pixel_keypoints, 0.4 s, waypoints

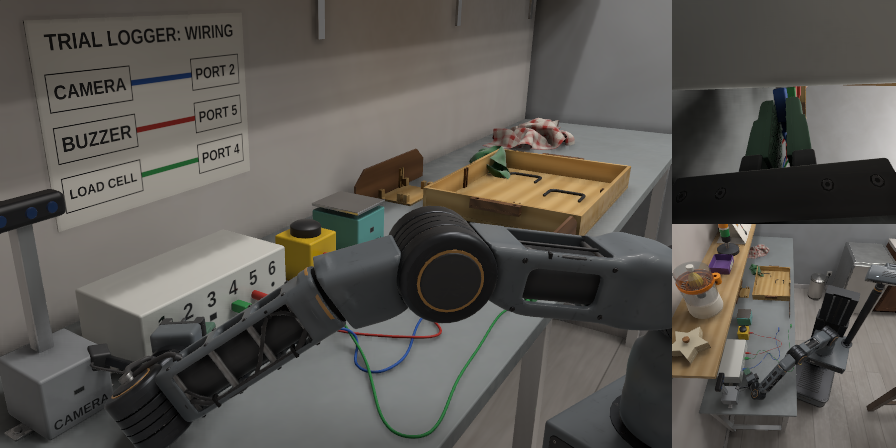R -183 151 846, 7 -24 97, -8 -97 -23, 9. Base. Camera 481, 0 -94 -34

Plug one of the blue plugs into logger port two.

R336728500367690503362640497 B500500500
